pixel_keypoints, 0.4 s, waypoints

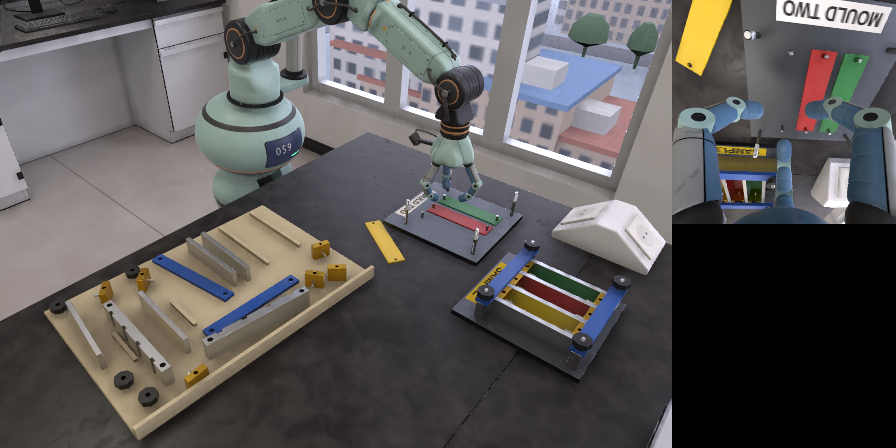R 252 -68 1170, 3 81 59, 90 -28 33, 51, tips 0 -33 139, 29 17 139, -29 17 139. Base. Camera 733, 0 -82 -58

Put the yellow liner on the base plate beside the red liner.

R602378490579447507615453471t500495499i503502500m497502500 B500500500
